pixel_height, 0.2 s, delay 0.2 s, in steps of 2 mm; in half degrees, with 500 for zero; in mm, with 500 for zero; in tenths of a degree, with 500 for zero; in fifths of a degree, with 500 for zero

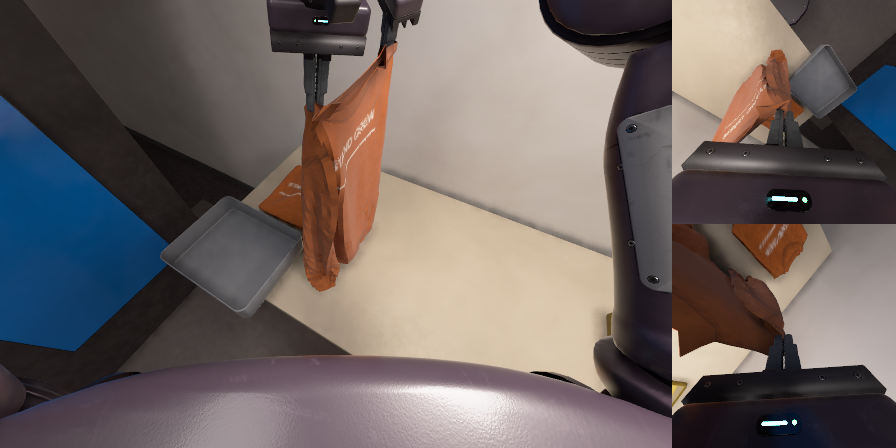R 103 190 581, 5 91 40, -31 -37 88, 2. L -33 190 361, -12 99 7, -98 -11 -17, 2. Base. Head 0 55. Camera 843, 0 82 57, 100 0 0

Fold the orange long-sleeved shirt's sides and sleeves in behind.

R386042327500500500498 L314099327500500500499 B500500500
